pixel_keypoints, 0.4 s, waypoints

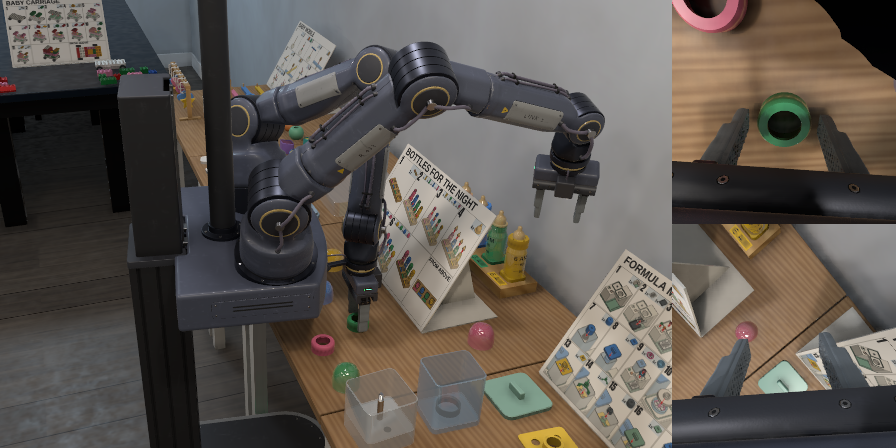R 424 -22 1405, 5 71 70, 97 14 -22, 62. L 47 202 1599, -3 88 47, -26 -46 85, 62. Base. Camera 954, 3 -88 -47

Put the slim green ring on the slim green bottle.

R729410500697477500740486500 L523573504515627504526658504 B500500500
